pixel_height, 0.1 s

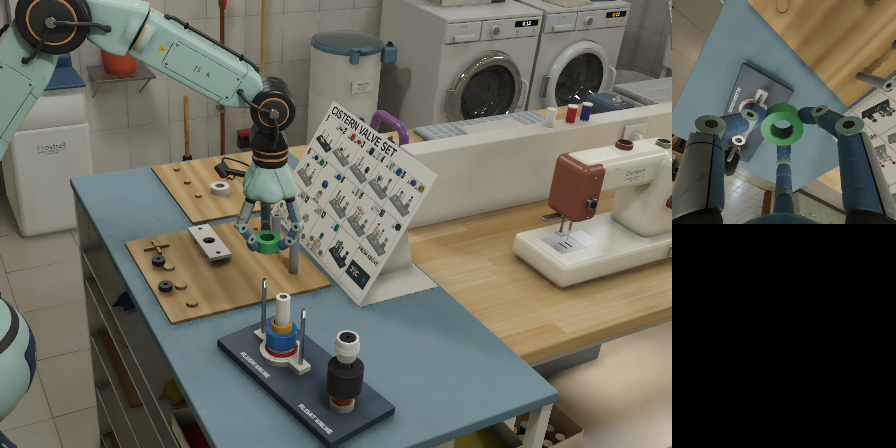R -74 709 1226, 0 100 1, 77 -1 64, 41, tips 0 -31 146, 23 13 146, -24 14 146. Base. Camera 902, 3 48 88, 100 -6 0

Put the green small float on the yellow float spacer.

R275248197499500500485t500512496i483491493m518490492 B500500500
